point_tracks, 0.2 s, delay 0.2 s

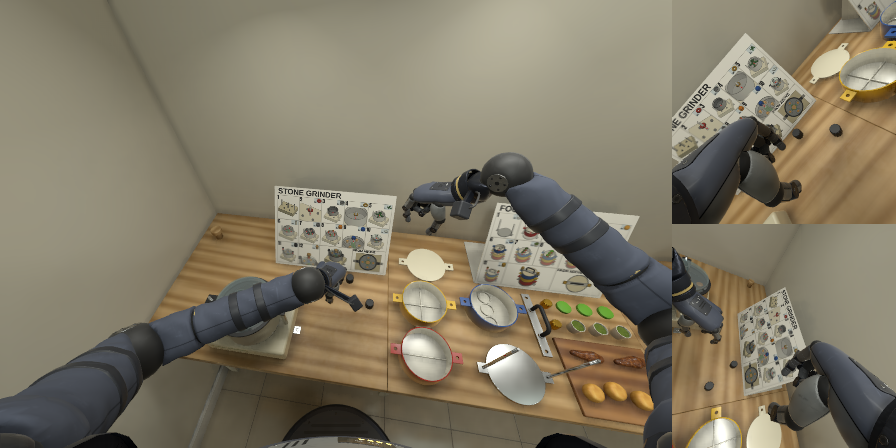R 200 -1 608, 0 66 75, -71 -53 47, 27, tips 14 18 124, 15 75 126, 6 44 74, -10 40 66, -22 39 60. L -1 190 719, -1 67 75, -43 67 -60, 31, tips 15 -15 124, 15 -79 125, 6 -44 74, -10 -40 66, -21 -39 60. Base. Head 0 49. Camera 833, 0 -66 -75
0: (431.7, 184.3, 0.518)
1: (426.0, 227.9, 0.597)
2: (409.4, 217.8, 0.619)
3: (0.014, 0.018, 0.124)
4: (0.015, 0.075, 0.126)
5: (0.006, 0.044, 0.074)
6: (-0.010, 0.040, 0.066)
7: (-0.022, 0.039, 0.060)
10: (334.8, 266.9, 0.629)
11: (330.7, 296.9, 0.704)
12: (338.4, 282.1, 0.734)
13: (0.015, -0.015, 0.124)
14: (0.015, -0.079, 0.125)
15: (0.006, -0.044, 0.074)
16: (-0.010, -0.040, 0.066)
17: (-0.021, -0.039, 0.060)
base: (0.000, 0.000, 0.000)
head: (0.001, 0.849)

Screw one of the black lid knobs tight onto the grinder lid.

0: (431.7, 184.4, 0.519)
1: (426.1, 228.0, 0.598)
2: (409.3, 217.8, 0.620)
3: (0.014, 0.017, 0.124)
6: (-0.010, 0.040, 0.065)
7: (-0.022, 0.040, 0.059)
10: (359.0, 271.7, 0.670)
11: (352.4, 299.2, 0.745)
12: (359.4, 285.3, 0.775)
15: (0.006, -0.043, 0.074)
17: (-0.021, -0.039, 0.059)
head: (-0.001, 0.848)
